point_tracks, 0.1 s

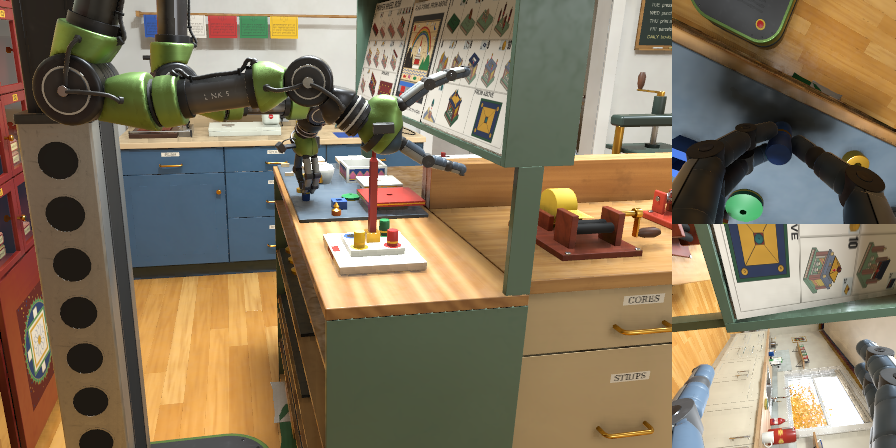R 186 -157 896, 100 -4 0, -4 -95 -30, 126, tips 0 -75 146, 12 74 147, -12 74 147. L -82 -99 1558, 0 95 30, -50 -26 82, 12, tips 0 13 145, 12 -14 146, -12 -16 147. Base. Camera 1277, 1 -95 -30
0: (378.3, 124.0, 0.896)
1: (455.7, 167.3, 0.917)
2: (457.5, 71.4, 0.874)
3: (0.000, -0.075, 0.146)
4: (0.012, 0.074, 0.147)
5: (-0.012, 0.074, 0.147)
10: (303.6, 141.1, 1.522)
11: (301.5, 184.7, 1.571)
12: (306.9, 187.2, 1.545)
13: (0.000, 0.013, 0.145)
14: (0.012, -0.014, 0.146)
15: (-0.012, -0.016, 0.147)
base: (0.000, 0.000, 0.000)

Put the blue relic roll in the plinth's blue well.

0: (378.3, 124.0, 0.896)
1: (455.7, 167.4, 0.917)
2: (457.4, 71.4, 0.874)
10: (303.6, 137.7, 1.518)
11: (302.5, 182.0, 1.563)
12: (306.0, 183.5, 1.546)
13: (0.000, 0.001, 0.139)
14: (0.012, -0.003, 0.142)
15: (-0.012, -0.004, 0.142)
